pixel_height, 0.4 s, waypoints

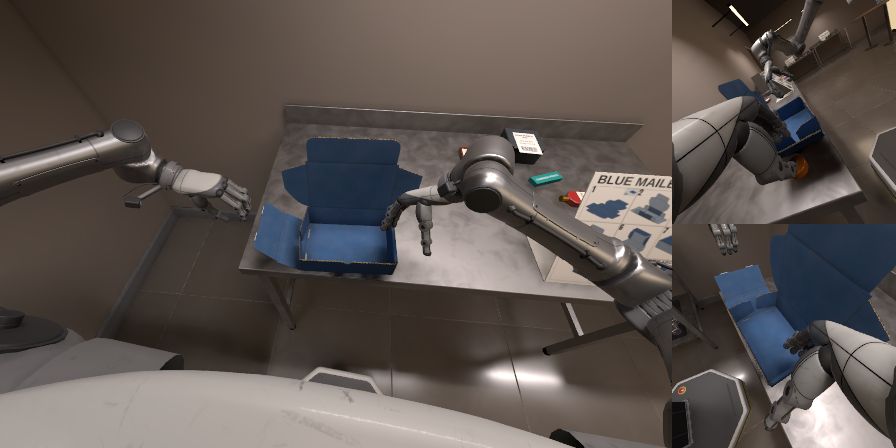R 160 517 331, -15 87 -47, -54 33 78, 104, tips 9 -10 133, 25 113 135, 7 112 136, -11 113 131. L -257 530 401, 37 92 -10, -93 37 1, 39, tips 14 -24 134, 25 -78 135, 6 -78 135, -11 -79 131. Base. Camera 678, 0 81 58, 100 0 0

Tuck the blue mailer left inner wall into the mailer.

R373240145508490472500t500500500i500501500m500500500r499499501 L233215148500500500499t500499500i500500500m500500500r500500500 B500500500
